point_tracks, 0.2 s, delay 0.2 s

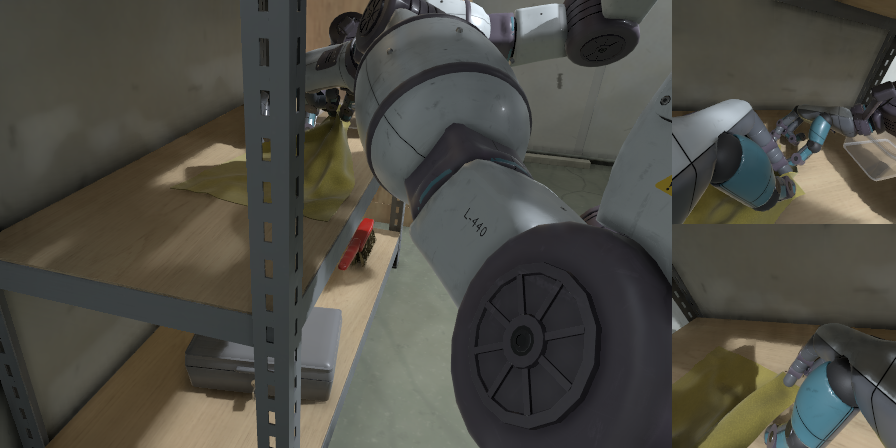R -101 -152 922, -6 96 -27, -99 -4 9, 35, tips 22 20 153, 21 96 154, 8 55 92. L 3 -181 815, 14 37 92, 95 22 -23, 0, tips 21 -47 153, 25 -68 155, 9 -55 82. Camera 757, 4 -89 -45
0: (285.3, 80.0, 0.954)
1: (294.4, 139.2, 0.919)
2: (264.3, 138.4, 0.924)
3: (0.022, 0.020, 0.153)
4: (0.021, 0.096, 0.154)
5: (0.008, 0.055, 0.092)
10: (324.9, 60.1, 0.704)
11: (342.9, 110.7, 0.812)
12: (331.0, 108.6, 0.817)
13: (0.021, -0.047, 0.153)
14: (0.025, -0.068, 0.155)
15: (0.009, -0.055, 0.082)

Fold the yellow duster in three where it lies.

0: (283.2, 81.2, 0.957)
1: (293.0, 140.2, 0.922)
2: (262.5, 139.8, 0.927)
3: (0.021, 0.020, 0.153)
4: (0.019, 0.098, 0.154)
5: (0.008, 0.054, 0.092)
10: (324.9, 60.1, 0.704)
11: (343.0, 110.7, 0.812)
12: (331.1, 108.6, 0.817)
13: (0.022, -0.052, 0.152)
14: (0.026, -0.062, 0.153)
